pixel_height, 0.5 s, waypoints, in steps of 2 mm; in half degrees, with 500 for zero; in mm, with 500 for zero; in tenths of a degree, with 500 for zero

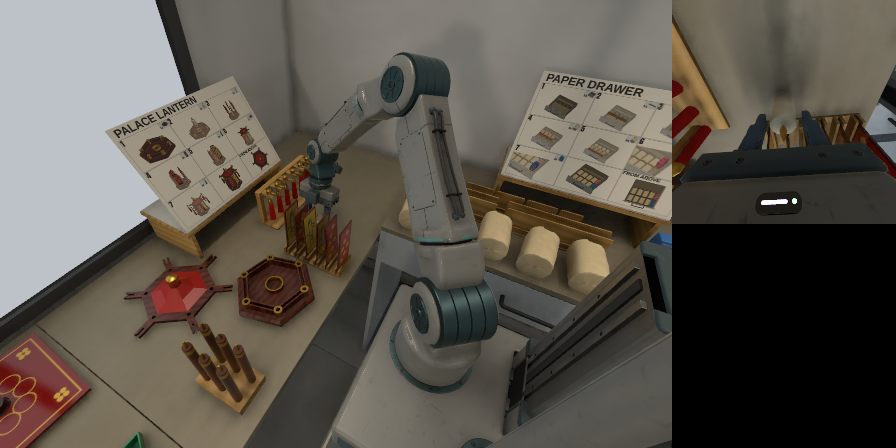R -51 663 703, -10 98 -18, 87 0 -49, 50. Base. Camera 1525, 1 70 72, 100 -1 0

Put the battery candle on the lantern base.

R316219431500500500489 B500500500
